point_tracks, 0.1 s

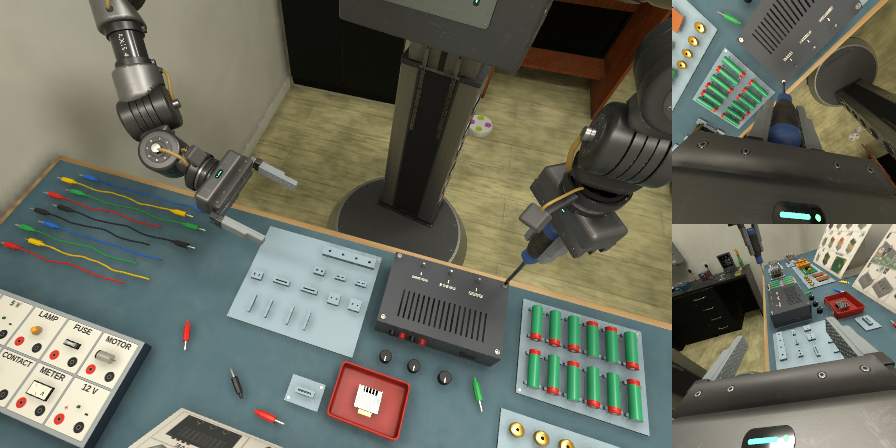R -106 -25 666, 89 45 0, -40 79 -47, 110. L 299 30 561, 1 52 85, -23 -83 51, 29. Base. Camera 719, -2 -53 -85
0: (211.9, 176.9, 0.666)
1: (290.9, 180.8, 0.697)
2: (255.3, 238.6, 0.636)
10: (584.4, 195.8, 0.459)
11: (531.9, 229.7, 0.574)
12: (548.8, 258.6, 0.549)
base: (0.000, 0.000, 0.000)

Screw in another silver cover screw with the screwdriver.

0: (211.8, 176.7, 0.666)
1: (290.8, 180.6, 0.697)
2: (255.2, 238.4, 0.635)
10: (584.9, 194.6, 0.459)
11: (534.5, 238.4, 0.565)
12: (546.5, 247.6, 0.557)
